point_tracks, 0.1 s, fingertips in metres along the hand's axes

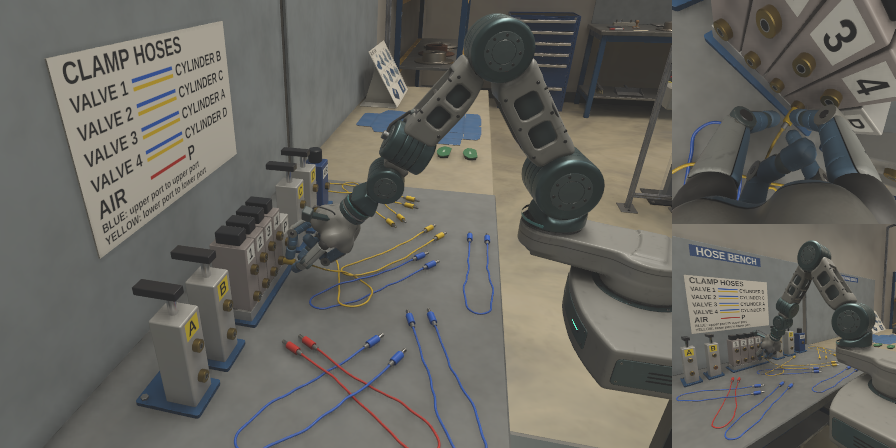R -72 76 1036, -63 61 48, 22 -46 86, 18, tips 0 -20 159, 24 0 160, 0 17 157, 23 0 99. Base. Camera 606, -1 -89 -46
0: (336.8, 224.7, 0.978)
1: (298.1, 263.8, 1.020)
2: (303.2, 254.5, 1.053)
3 thumb: (0.000, -0.020, 0.159)
4 index: (0.024, 0.000, 0.160)
5 middle: (0.000, 0.017, 0.157)
6 ring: (0.023, 0.000, 0.099)
base: (0.000, 0.000, 0.000)

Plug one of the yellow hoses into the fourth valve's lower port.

0: (340.2, 221.2, 0.972)
1: (301.3, 260.6, 1.014)
2: (306.3, 251.4, 1.047)
3 thumb: (0.000, -0.021, 0.159)
4 index: (0.022, 0.000, 0.159)
